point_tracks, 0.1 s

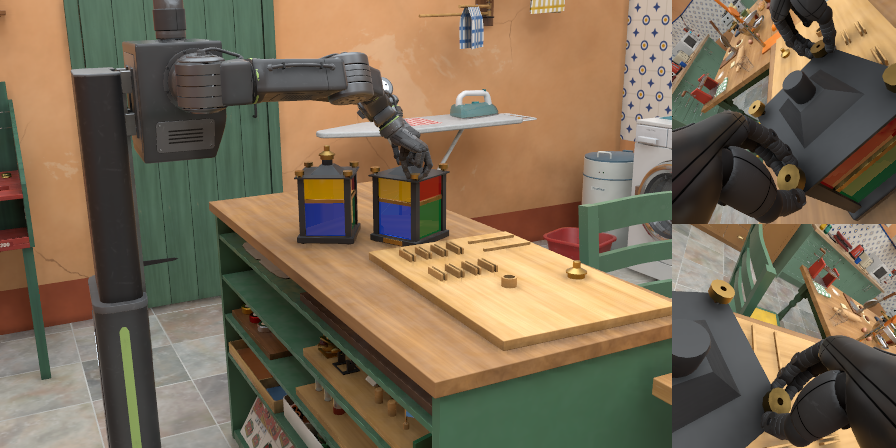R 194 -121 1864, 3 96 26, 97 3 -23, 18, tips 13 24 104, 19 55 105, 5 54 104, -9 36 47, -18 35 43. L 182 -167 2035, 2 96 27, -73 -17 66, 18, tips 12 -24 104, 20 -54 105, 5 -54 105, -9 -36 47, -18 -35 43. Base. Camera 572, -3 -96 -26
0: (413.9, 125.0, 1.833)
1: (406.5, 173.7, 1.869)
2: (421.8, 173.9, 1.860)
3: (0.013, 0.024, 0.104)
4: (0.019, 0.055, 0.105)
5: (0.005, 0.054, 0.104)
6: (-0.009, 0.036, 0.047)
7: (-0.018, 0.035, 0.043)
10: (403.1, 115.6, 2.003)
11: (397.6, 159.7, 2.048)
12: (408.7, 161.3, 2.022)
13: (0.012, -0.024, 0.104)
14: (0.020, -0.054, 0.105)
15: (0.005, -0.054, 0.105)
16: (-0.009, -0.036, 0.047)
17: (-0.018, -0.035, 0.043)
base: (0.000, 0.000, 0.000)

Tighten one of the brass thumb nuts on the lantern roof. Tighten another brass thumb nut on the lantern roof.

0: (413.6, 124.6, 1.835)
1: (409.4, 173.2, 1.870)
2: (418.3, 173.5, 1.863)
3: (0.019, 0.034, 0.102)
4: (0.019, 0.049, 0.103)
5: (0.005, 0.050, 0.103)
6: (-0.009, 0.037, 0.046)
10: (403.2, 115.5, 2.005)
11: (400.3, 159.9, 2.044)
12: (406.6, 160.9, 2.028)
13: (0.009, -0.035, 0.101)
14: (0.019, -0.049, 0.104)
15: (0.005, -0.049, 0.103)
16: (-0.009, -0.035, 0.047)
